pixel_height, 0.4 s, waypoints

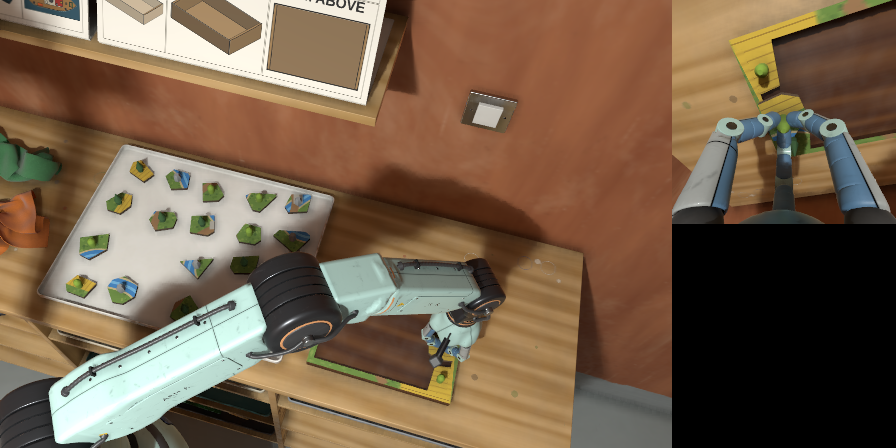R 262 1128 418, 0 100 0, -48 0 88, 9, tips 0 -13 146, 11 5 146, -11 6 146. Base. Camera 1200, 4 85 52, 100 -4 0

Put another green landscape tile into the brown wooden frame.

R441346047500501500501t500518490i475485481m524486482 B500500500
